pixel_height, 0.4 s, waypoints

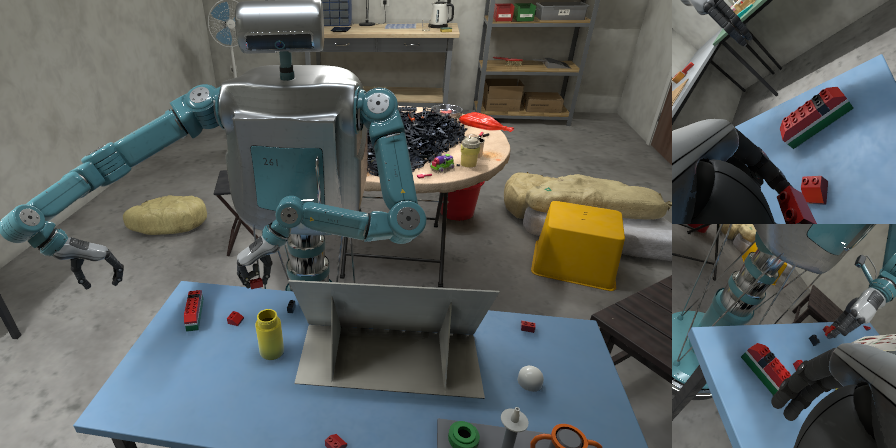R -599 695 909, 0 100 0, 95 0 30, 47, tips 15 16 124, 24 78 125, 7 78 125. L -231 749 961, 0 100 0, 94 0 34, 14, tips 15 -26 124, 16 -67 125, 6 -44 63. Base. Camera 859, -2 52 86, 100 3 0

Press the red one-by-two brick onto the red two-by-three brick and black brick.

R100280164500500500499t500500500m500500500 L204284102500519501486t502484495i502517495m500500500 B500500500
